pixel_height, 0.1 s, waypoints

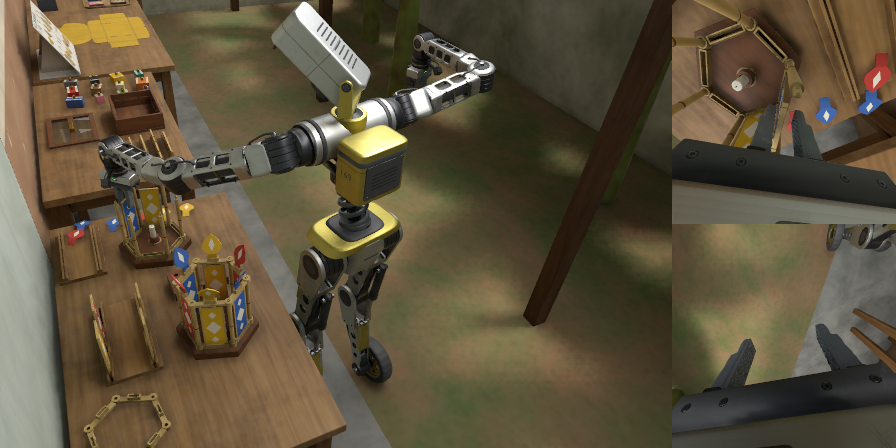R 346 870 1845, 0 100 0, -62 0 -79, 77. L -628 1063 1368, 0 100 0, -95 0 30, 22. Base. Camera 1233, 3 63 77, 100 -5 0

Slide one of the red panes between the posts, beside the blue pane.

R415096362500500500500 L122190217499499501500 B500500501
